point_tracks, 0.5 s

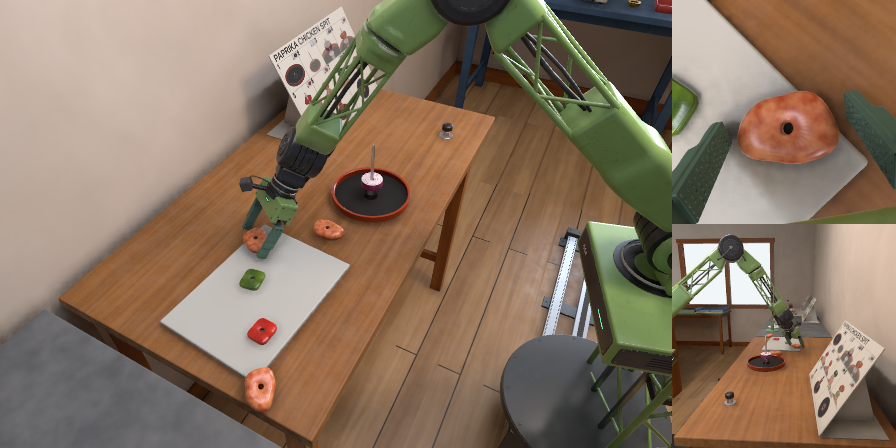R -189 35 1103, -49 77 40, -44 -62 65, 95. Base. Camera 815, -1 -72 -69
0: (276.6, 197.2, 1.055)
1: (262.6, 254.3, 1.066)
2: (246.3, 222.9, 1.141)
base: (0.000, 0.000, 0.000)

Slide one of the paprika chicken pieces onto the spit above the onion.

0: (277.0, 197.4, 1.056)
1: (260.9, 251.2, 1.074)
2: (247.7, 225.7, 1.134)
